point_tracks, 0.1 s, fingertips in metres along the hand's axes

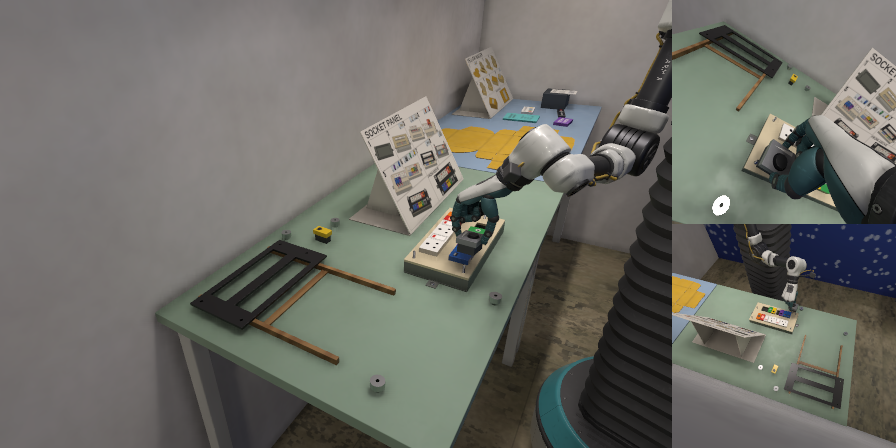R 287 24 924, 0 93 37, -80 -22 56, 24, tips 15 20 124, 14 73 125, 7 45 64, -10 42 56, -22 41 51. Base. Camera 599, -4 -87 -48
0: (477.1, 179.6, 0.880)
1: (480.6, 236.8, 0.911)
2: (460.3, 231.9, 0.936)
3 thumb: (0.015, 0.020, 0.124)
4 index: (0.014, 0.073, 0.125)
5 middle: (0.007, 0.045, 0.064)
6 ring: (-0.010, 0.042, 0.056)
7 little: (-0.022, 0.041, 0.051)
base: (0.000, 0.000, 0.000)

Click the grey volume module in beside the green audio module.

0: (480.2, 170.7, 0.917)
1: (479.5, 225.2, 0.953)
2: (466.7, 222.2, 0.969)
3 thumb: (0.017, 0.049, 0.115)
4 index: (0.019, 0.043, 0.116)
5 middle: (0.007, 0.045, 0.063)
6 ring: (-0.010, 0.042, 0.057)
7 little: (-0.021, 0.041, 0.052)
